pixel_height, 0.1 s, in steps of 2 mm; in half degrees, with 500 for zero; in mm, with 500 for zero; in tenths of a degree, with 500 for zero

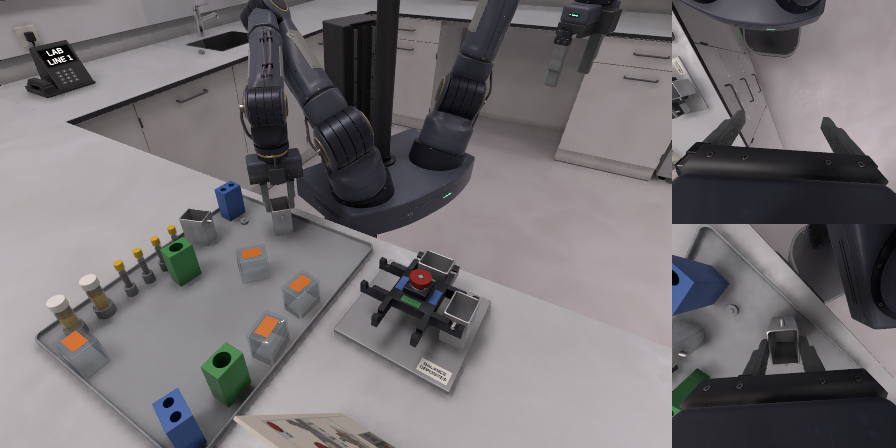R -138 498 708, 0 100 0, 97 0 25, 42. L 446 245 768, 0 100 0, 80 0 60, 110. Base. Camera 1471, -2 62 78, 100 2 0

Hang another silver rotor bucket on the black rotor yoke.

R279203487500500500493 L569072613 B500500500
